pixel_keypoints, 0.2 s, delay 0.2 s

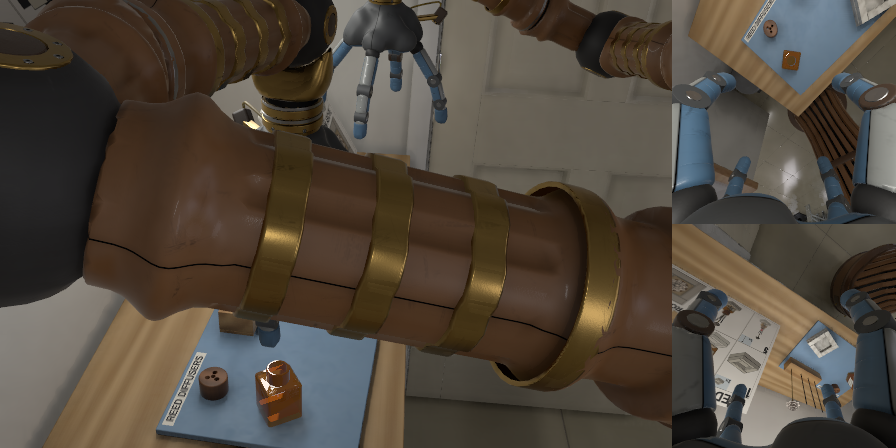R 76 -209 1262, -2 85 53, -33 49 -80, 195, tips 0 -110 179, 109 0 179, 0 109 179, -109 0 179. L -46 56 802, -2 85 52, 21 -51 84, 175, tips 0 97 179, 97 0 179, 0 -97 179, -97 0 179. Camera 787, 2 -85 -53

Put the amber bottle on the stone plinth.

R546220500 L450457550462526540437670558t500495500i494500500m500506500r506500500
